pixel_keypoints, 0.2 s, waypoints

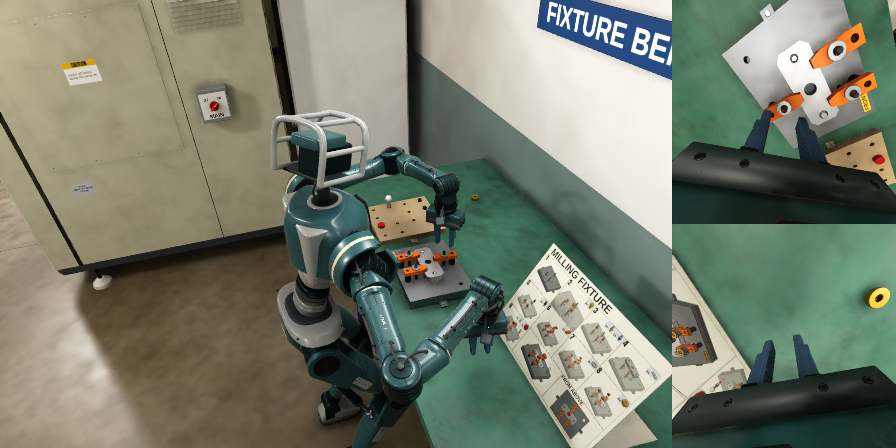R 380 329 1243, 10 81 57, -99 11 2, 27. L 348 55 1512, 11 81 57, -82 -25 51, 35. Base. Camera 1085, -11 -81 -57

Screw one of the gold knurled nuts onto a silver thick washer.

R645636500 L608478500 B498504480
